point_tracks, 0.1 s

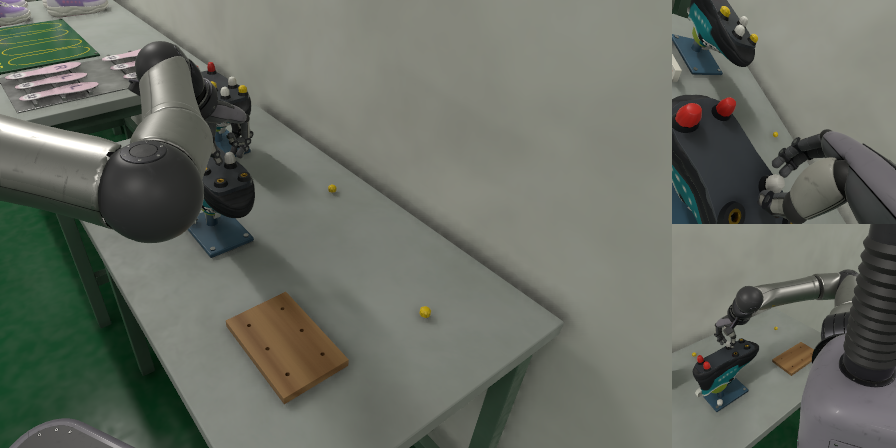R -180 -117 859, -2 79 61, 66 -45 60, 25, tips 12 20 104, 20 58 105, 5 58 105, -9 34 56. Base. Camera 619, 2 -80 -61
0: (218.7, 84.3, 0.786)
1: (216.3, 158.1, 0.846)
2: (237.3, 148.2, 0.873)
3: (0.012, 0.020, 0.104)
4: (0.020, 0.058, 0.105)
5: (0.005, 0.058, 0.105)
6: (-0.009, 0.034, 0.056)
base: (0.000, 0.000, 0.000)

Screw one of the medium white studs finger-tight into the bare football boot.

0: (219.9, 85.6, 0.786)
1: (221.7, 159.0, 0.847)
2: (235.2, 149.7, 0.871)
3: (0.012, 0.025, 0.104)
4: (0.020, 0.055, 0.105)
5: (0.005, 0.053, 0.105)
